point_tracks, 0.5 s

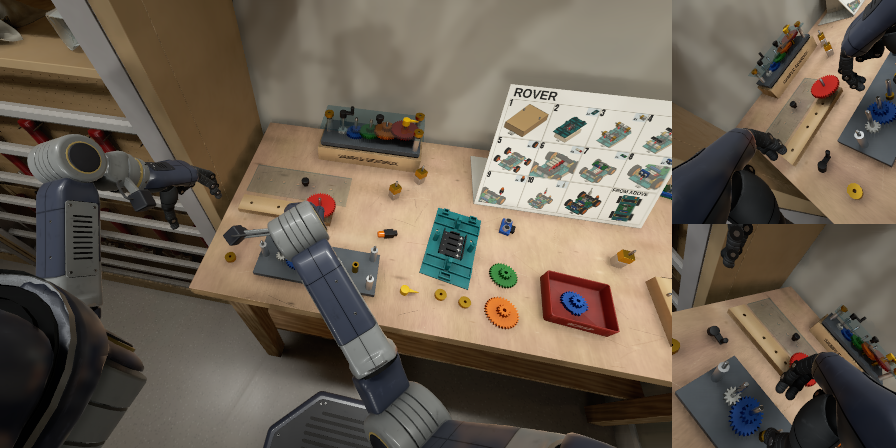R -78 36 678, 0 57 82, -10 -82 57, 40, tips 15 19 124, 24 74 125, 6 75 125, -10 40 66, -22 39 60. L -293 -35 659, 0 57 82, -60 65 -46, 90, tips 15 6 124, 24 -99 125, 7 -99 125, -10 -40 66, -21 -39 59. Base. Head 12 55. Camera 684, 0 -57 -82
0: (292.2, 205.3, 0.580)
1: (299.1, 252.1, 0.661)
2: (298.0, 228.3, 0.695)
3: (0.015, 0.019, 0.124)
4: (0.024, 0.074, 0.125)
5: (0.006, 0.075, 0.125)
6: (-0.010, 0.040, 0.066)
7: (-0.022, 0.039, 0.060)
10: (169.6, 164.3, 0.560)
11: (172.0, 223.3, 0.634)
12: (214.7, 190.0, 0.684)
13: (0.015, 0.006, 0.124)
14: (0.024, -0.099, 0.125)
15: (0.007, -0.099, 0.125)
16: (-0.010, -0.040, 0.066)
17: (-0.021, -0.039, 0.059)
base: (0.000, 0.000, 0.000)
head: (0.209, 0.961)

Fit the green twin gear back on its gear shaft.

0: (347.2, 206.7, 0.571)
1: (347.1, 253.9, 0.652)
2: (343.4, 229.8, 0.686)
4: (0.024, 0.075, 0.125)
10: (169.8, 164.3, 0.560)
11: (172.1, 223.3, 0.634)
12: (214.9, 190.0, 0.684)
13: (0.015, 0.005, 0.124)
14: (0.024, -0.100, 0.125)
15: (0.007, -0.100, 0.125)
17: (-0.022, -0.039, 0.059)
head: (0.208, 0.959)
